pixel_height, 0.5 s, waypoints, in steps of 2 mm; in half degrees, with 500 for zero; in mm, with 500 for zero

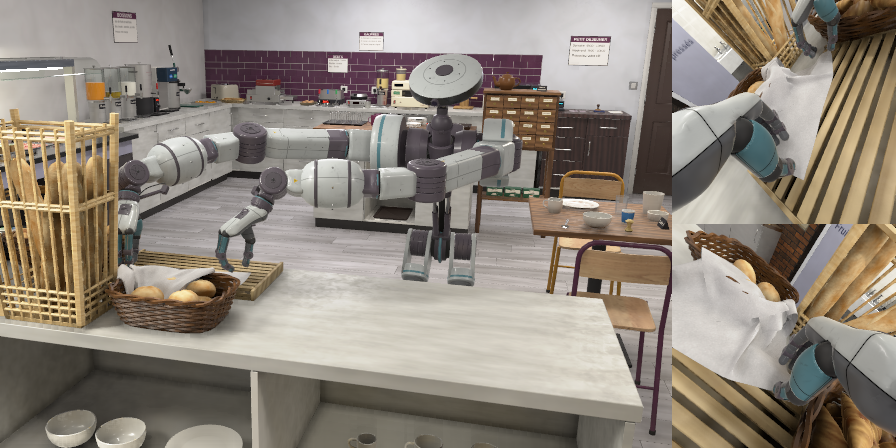R -586 611 1801, 0 100 -1, -4 -1 -100, 34, tips 21 31 153, 30 85 155, 6 85 155. L -276 611 1785, 0 100 -1, 78 1 63, 35, tips 21 -30 153, 30 -86 154, 6 -86 154. Camera 1599, 0 27 96, 100 -1 0

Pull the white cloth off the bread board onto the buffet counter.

R129258494500500500501t500500500i500500500m500499500 L236265489501502499501t500500500i500499500m500499500
